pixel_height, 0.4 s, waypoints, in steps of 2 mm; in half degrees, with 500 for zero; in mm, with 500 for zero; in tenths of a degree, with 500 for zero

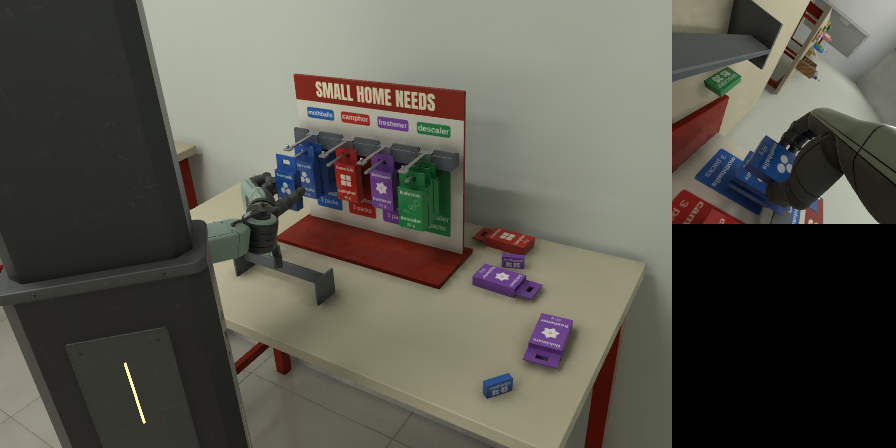R -168 591 1293, 57 5 82, -82 -1 58, 52, tips 20 19 148, 31 91 150, 8 90 150, -13 51 67. Base. Camera 1522, -4 47 88, 100 9 0

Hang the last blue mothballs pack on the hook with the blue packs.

R287187465500500500485t499516498i499493499m500492498r500499501 B500500500
